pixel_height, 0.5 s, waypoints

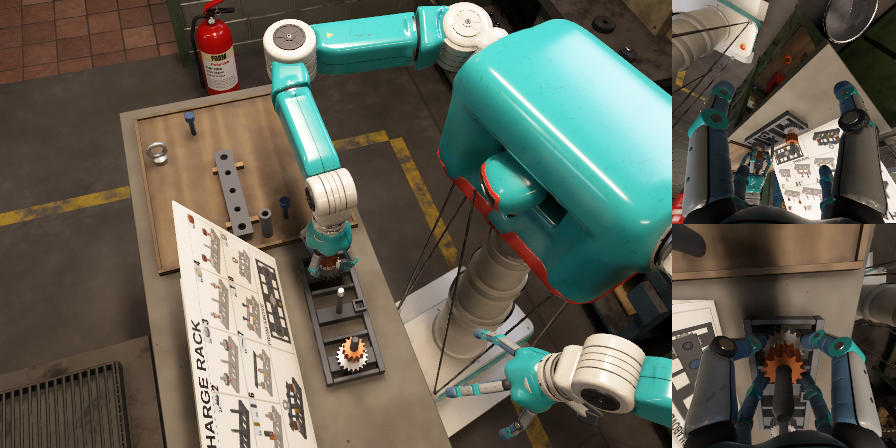R 17 933 509, 0 100 0, 86 0 -51, 53, tips 0 -33 123, 33 0 123, 0 34 123, -33 0 123. L 263 815 235, -34 92 20, 20 28 -94, 126, tips 0 73 123, 73 0 123, 0 -73 123, -73 0 123. Camera 1005, 3 85 53, 100 -3 0

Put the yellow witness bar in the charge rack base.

R327249101500500500501t500499500i500500500m500500500r500500500 L492382189
